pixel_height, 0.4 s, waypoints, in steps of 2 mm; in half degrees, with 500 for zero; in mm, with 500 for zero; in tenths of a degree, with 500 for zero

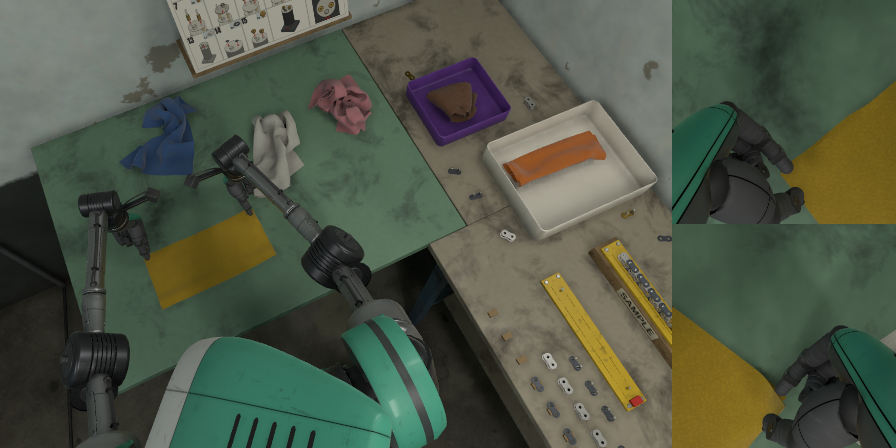R -229 1189 549, 30 82 -48, -43 57 70, 9, tips 15 30 124, 16 63 125, 7 43 74, -10 40 65, -21 39 59. L -463 1189 432, 22 80 -56, 29 -60 -75, 5, tips 15 -32 124, 15 -62 125, 6 -43 74, -10 -40 65, -21 -39 59. Base. Camera 2042, 0 92 39, 100 0 0

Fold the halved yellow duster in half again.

R243201432500500500508t500495500i499505500m500500500r500500500l500500501 L142245433500500500510t500507500i500493500m500500499r500500501l500500501 B500500500
